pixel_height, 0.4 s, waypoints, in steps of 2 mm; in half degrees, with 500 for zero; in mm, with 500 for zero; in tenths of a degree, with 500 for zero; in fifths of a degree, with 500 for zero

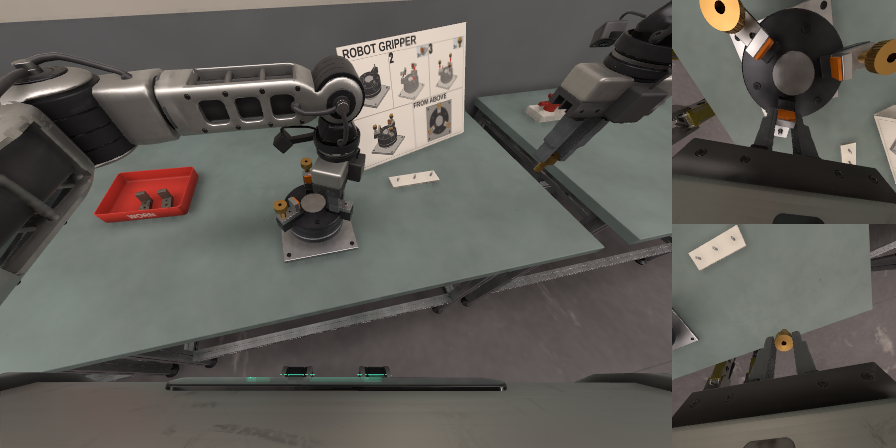R 361 236 310, 0 100 0, 100 0 6, 24. L 2 343 297, 0 100 0, 30 0 95, 21. Base. Head 0 55. Camera 1309, 0 82 57, 100 0 0

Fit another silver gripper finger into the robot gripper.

R553151536500500500494 L336202480500500500479 B500500500
